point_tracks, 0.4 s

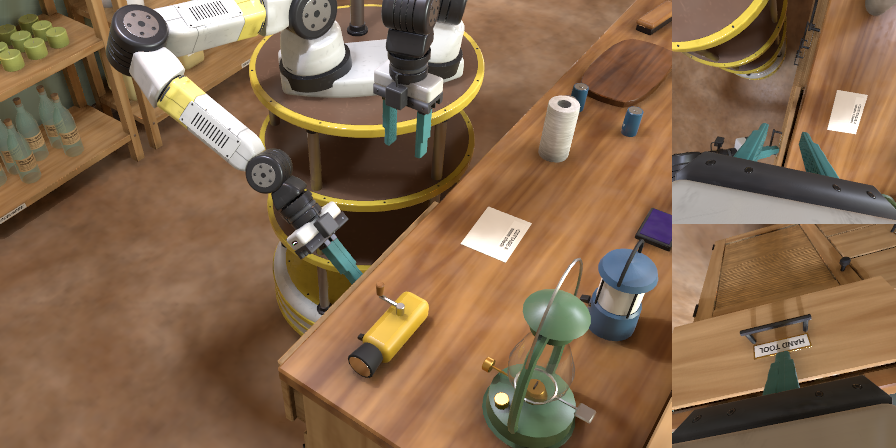R 40 103 1349, 62 77 10, 61 -57 55, 0. L 125 -146 1279, 4 72 69, 79 40 -46, 54. Camera 1144, -3 -72 -69
0: (316.2, 228.5, 1.337)
1: (352.7, 280.8, 1.344)
2: (359.0, 274.4, 1.355)
10: (406.9, 84.7, 1.196)
11: (422.1, 149.2, 1.262)
12: (387.7, 134.8, 1.296)

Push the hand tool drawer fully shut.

0: (324.9, 232.9, 1.328)
1: (361.8, 285.4, 1.334)
2: (368.1, 278.9, 1.345)
10: (406.9, 84.7, 1.196)
11: (422.0, 149.1, 1.262)
12: (387.7, 134.7, 1.296)
